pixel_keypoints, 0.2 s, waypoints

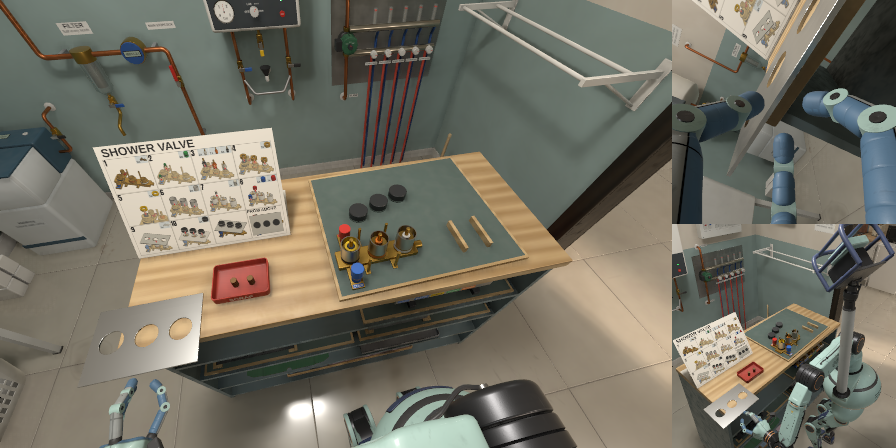R -414 346 585, -20 -76 62, 1 63 78, 35, tips 0 -26 147, 22 13 146, -22 12 146. Base. Head -17 52. Camera 669, 0 -62 -78

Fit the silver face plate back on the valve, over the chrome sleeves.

R289851501295740497312747505t500500500i500500500m500500500 B500500500
